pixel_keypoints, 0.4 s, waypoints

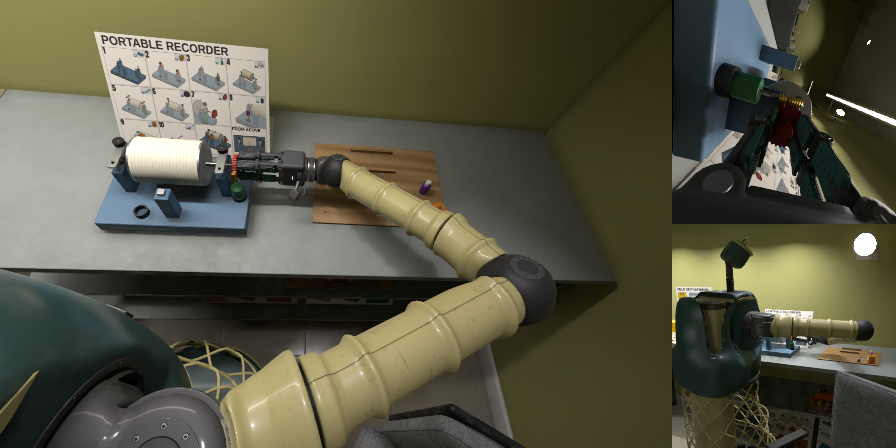R -226 -146 782, -99 -4 -10, 11 -50 -86, 28. Base. Camera 752, 11 -50 -86

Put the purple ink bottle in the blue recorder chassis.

R459416502412424509409400491 B500500500
